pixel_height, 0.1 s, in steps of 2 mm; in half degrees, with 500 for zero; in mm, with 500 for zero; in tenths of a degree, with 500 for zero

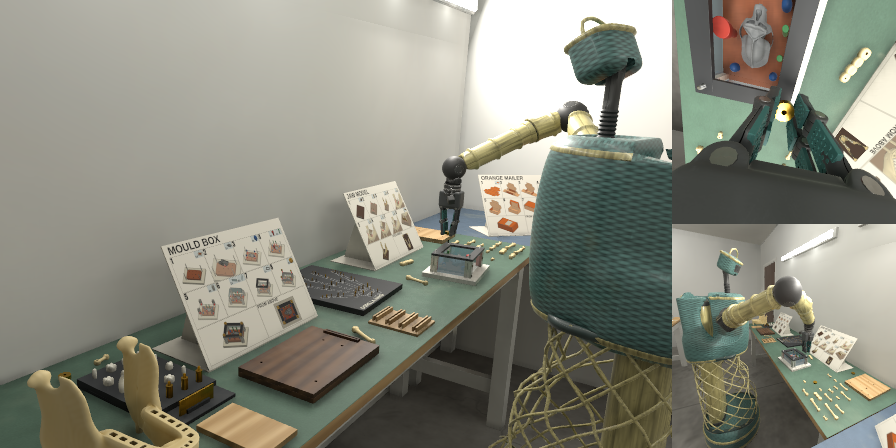R 441 488 2106, 0 100 0, -87 0 49, 20. Base. Camera 1487, 1 22 97, 100 -4 0

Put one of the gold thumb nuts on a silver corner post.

R447230498500494500480 B500500500
